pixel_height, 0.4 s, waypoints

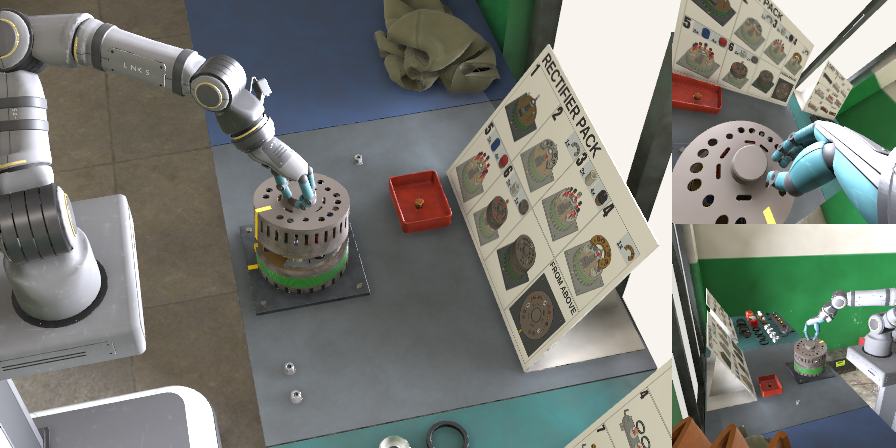R -86 1110 997, 2 100 3, 81 0 -58, 12, tips 12 26 104, 20 50 105, 6 52 105. Base. Camera 1279, -2 76 65, 100 2 0

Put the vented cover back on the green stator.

R295188176500500500521t500488500i500514500m500512500 B500500500
